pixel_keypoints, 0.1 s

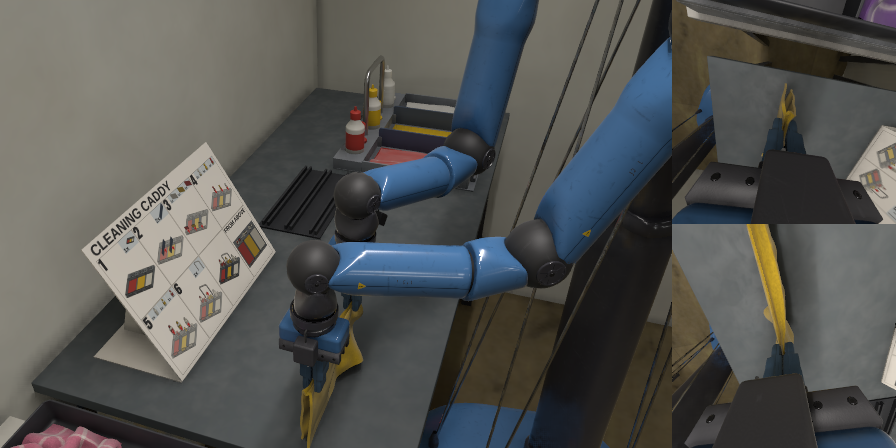R 30 139 1147, -2 83 56, -94 -20 26, 6. L -34 243 991, -2 82 57, -94 -20 26, 8. Base. Camera 1708, 0 -83 -56

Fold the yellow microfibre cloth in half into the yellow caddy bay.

R524523483522605487512600486 L479635482467715484481723486 B500500500
